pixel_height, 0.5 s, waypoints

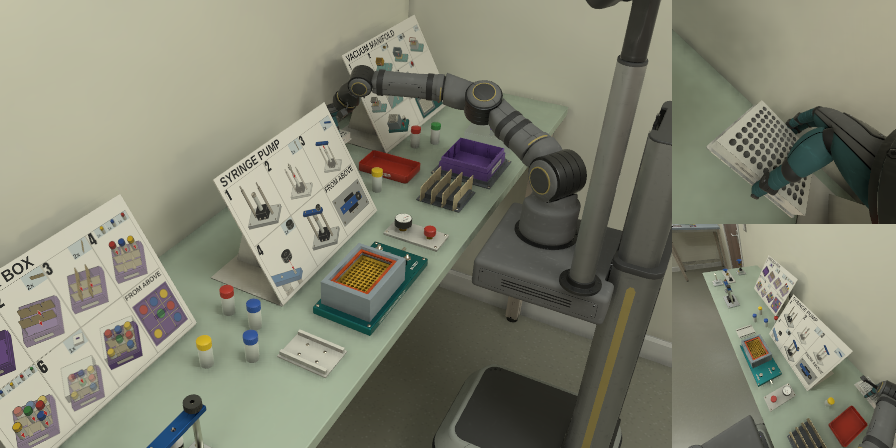R -36 903 1756, 0 100 0, -83 0 56, 77, tips 13 -8 104, 18 81 105, 3 82 105. Base. Camera 974, 0 56 83, 100 1 0

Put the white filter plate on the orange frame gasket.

R366129149500499498486t501515503i500489501m500495500 B500500500
